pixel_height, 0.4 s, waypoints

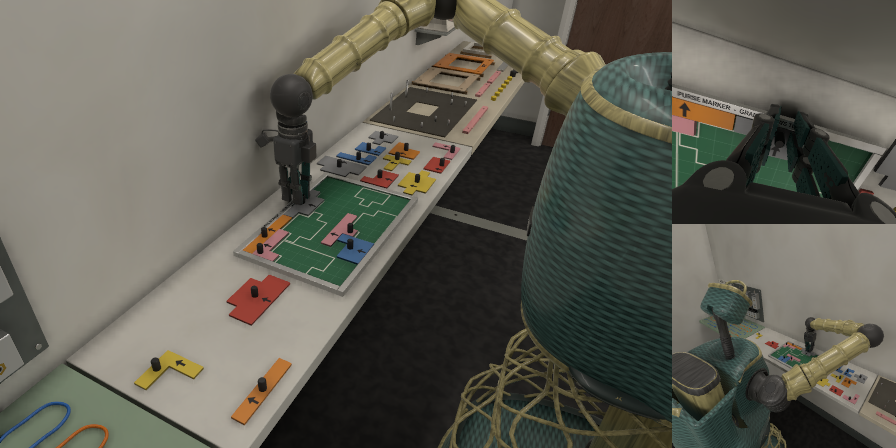R -89 623 1028, 0 100 0, 47 0 88, 20. Camera 657, 0 57 82, 100 -1 0

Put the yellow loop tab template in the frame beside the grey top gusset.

R295184052500500500507
